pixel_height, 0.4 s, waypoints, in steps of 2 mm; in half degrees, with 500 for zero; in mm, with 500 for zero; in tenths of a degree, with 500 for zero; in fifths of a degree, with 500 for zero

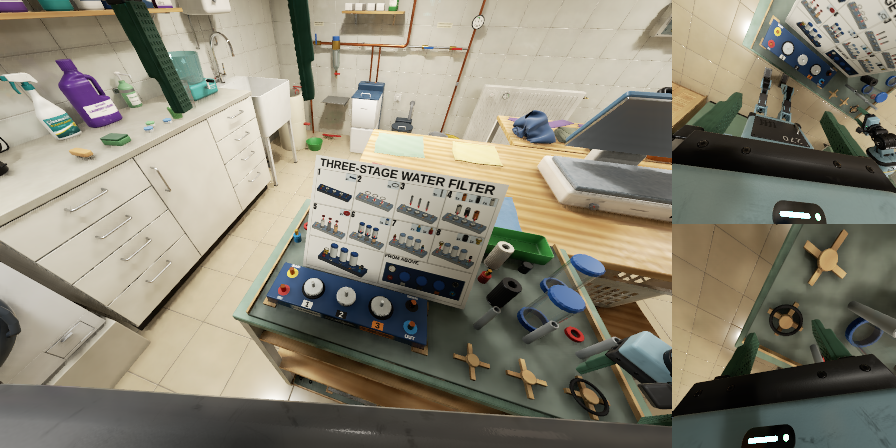R 469 467 65, 0 100 0, -46 0 89, 75. L -87 59 234, 8 100 -5, 100 -7 7, 110. Base. Head 3 45. Camera 1393, 0 71 71, 100 0 0

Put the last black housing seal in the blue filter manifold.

R590394440500499500500 L241088668500500500500 B500500500
